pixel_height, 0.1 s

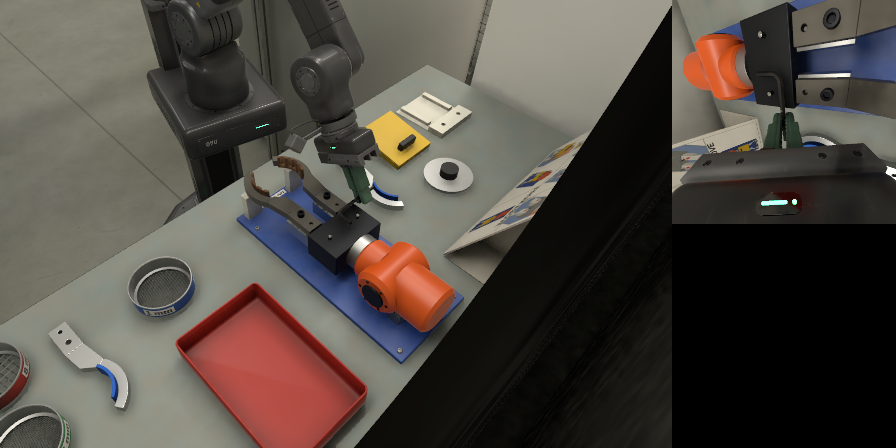R 60 625 603, 35 87 -36, -61 50 61, 5. Base. Camera 723, 1 76 65, 100 -2 0

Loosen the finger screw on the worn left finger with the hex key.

R362194099500500500499
